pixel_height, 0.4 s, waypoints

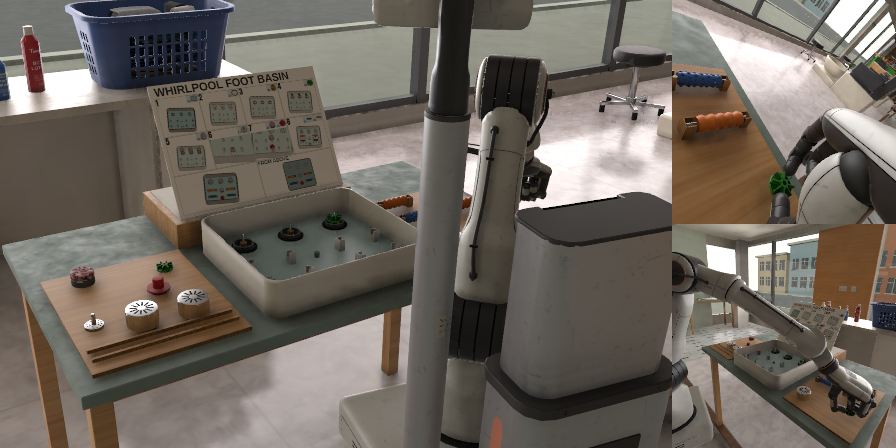R 415 725 1630, 3 100 7, 41 -8 91, 12, tips 24 43 154, 24 91 157, 9 61 92, -14 58 82, -30 58 75. Base. Camera 754, 1 42 91, 100 -2 0

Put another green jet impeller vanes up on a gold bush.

R507213033500500500488t501505498i501494498m500502498r499502498l500501498
